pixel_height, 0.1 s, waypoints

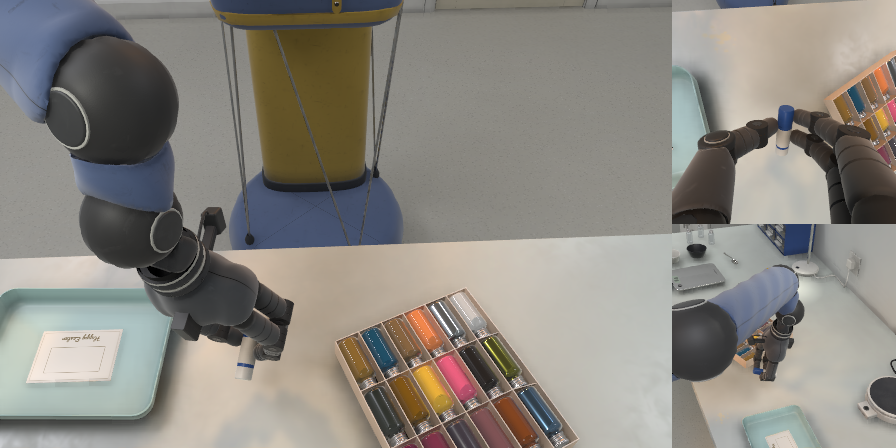R -102 585 339, 22 96 17, 96 -18 -20, 15, tips 0 -18 176, 15 20 178, -15 19 178. Camera 666, 0 75 66, 100 0 0

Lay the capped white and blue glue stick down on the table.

R247337074486490509486t500508497i500494498m500492497
